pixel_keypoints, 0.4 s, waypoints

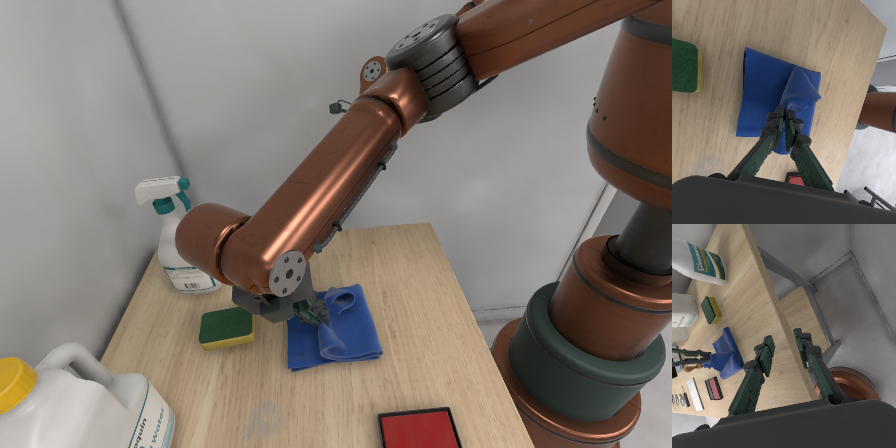R 10 -103 859, -36 91 20, 11 -17 98, 36. L -32 155 585, 36 51 78, 92 -34 -20, 6. Camera 1459, -5 -78 -62

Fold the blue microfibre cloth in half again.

R520369500502437500504437500 L437617531476648527466654525
